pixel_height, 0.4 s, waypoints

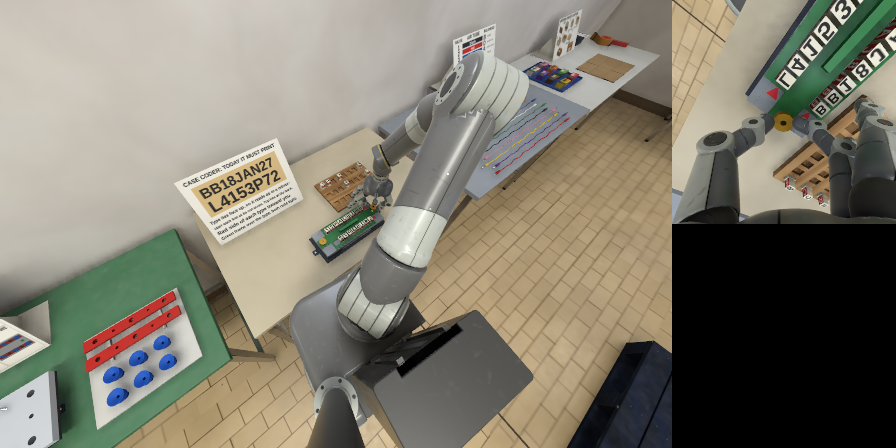R 162 786 583, 0 100 0, -96 0 29, 23, tips 0 -25 175, 30 100 175, 0 21 177, -30 100 175. Base. Camera 873, 0 85 53, 100 0 0

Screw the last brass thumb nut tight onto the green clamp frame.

R372205078500500499485t500507498i500500500m500490497r500500500 B500500500
